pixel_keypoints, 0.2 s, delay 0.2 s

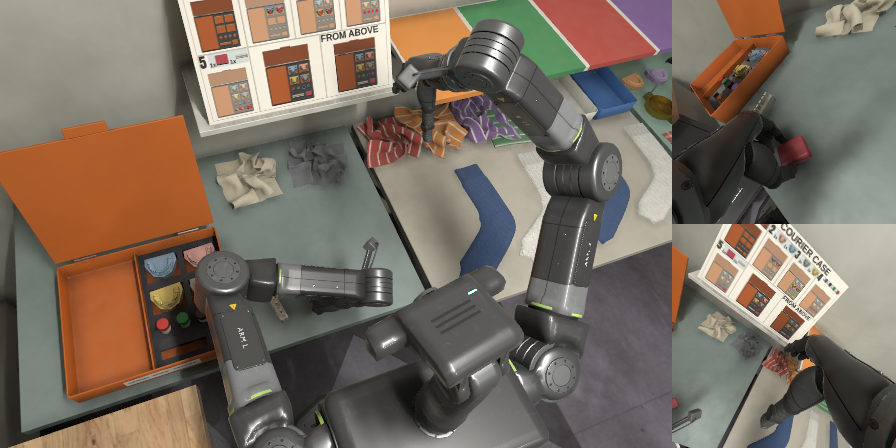R 133 -197 823, -7 51 86, -34 -82 46, 96, tips 15 -12 123, 21 106 124, 4 106 125, -13 107 122, -28 104 102. L -21 179 1148, 0 40 92, 99 13 -6, 17, tips 15 -24 124, 16 -69 125, 7 -44 66, -9 -40 59, -21 -40 53. Base. Camera 1901, 7 -51 -86

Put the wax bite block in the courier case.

R592245500t500500500 L486581473493604476484601475t502475492i503525491m500499496r499498498l500499499 B500500500
